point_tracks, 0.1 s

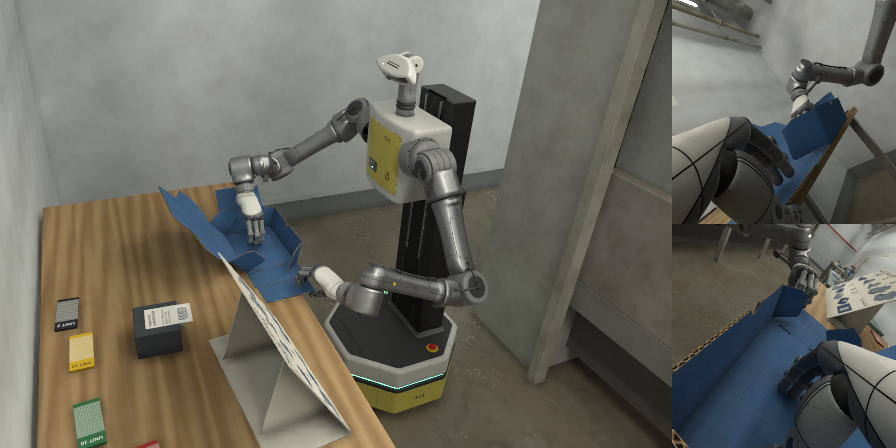R -276 40 1881, -9 88 47, 41 46 -78, 59, tips 12 13 134, 25 89 135, 6 88 135, -12 89 131. L -81 186 1668, -58 37 72, 52 85 -1, 30, tips 15 -27 134, 25 -73 135, 7 -74 135, -11 -75 132. Base. Camera 1009, 5 -86 -50
0: (254.1, 202.9, 1.825)
1: (249.8, 229.2, 1.912)
2: (256.8, 240.5, 1.850)
3: (0.012, 0.013, 0.134)
4: (0.025, 0.089, 0.135)
5: (0.006, 0.088, 0.135)
6: (-0.012, 0.089, 0.131)
10: (331.0, 272.9, 1.581)
11: (312.1, 292.2, 1.668)
12: (303.4, 277.9, 1.669)
13: (0.015, -0.027, 0.134)
14: (0.025, -0.073, 0.135)
15: (0.007, -0.074, 0.135)
16: (-0.011, -0.075, 0.132)
base: (0.000, 0.000, 0.000)

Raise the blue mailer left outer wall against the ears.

0: (254.3, 205.5, 1.829)
1: (249.8, 231.1, 1.918)
2: (257.0, 243.1, 1.854)
3: (0.012, 0.012, 0.134)
4: (0.025, 0.093, 0.136)
5: (0.006, 0.089, 0.135)
6: (-0.011, 0.090, 0.131)
10: (328.9, 272.3, 1.584)
11: (310.1, 291.6, 1.670)
12: (301.4, 277.2, 1.671)
13: (0.014, -0.028, 0.134)
14: (0.024, -0.073, 0.135)
15: (0.006, -0.073, 0.135)
16: (-0.011, -0.074, 0.132)
